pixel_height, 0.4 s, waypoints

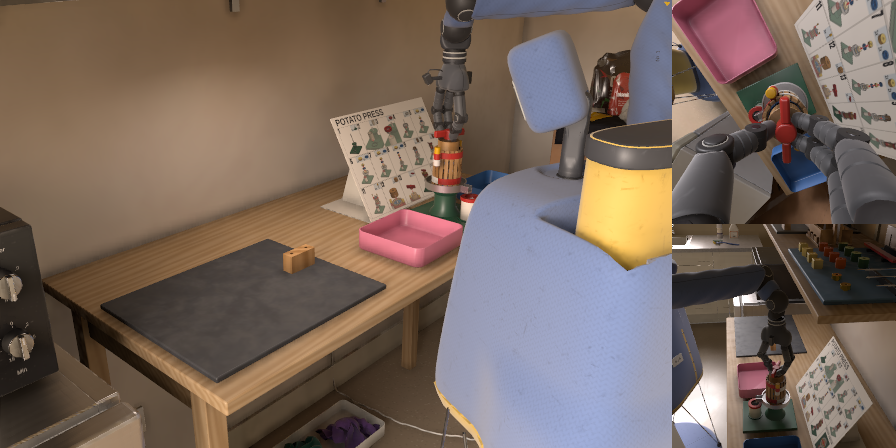R 299 401 1654, 0 100 1, -29 0 96, 16, tips 0 -20 177, 15 18 178, -15 19 178. Base. Camera 645, 0 37 93, 100 0 0

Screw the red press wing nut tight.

R448131243500500500502t500498500i500502500m500502500 B500500500
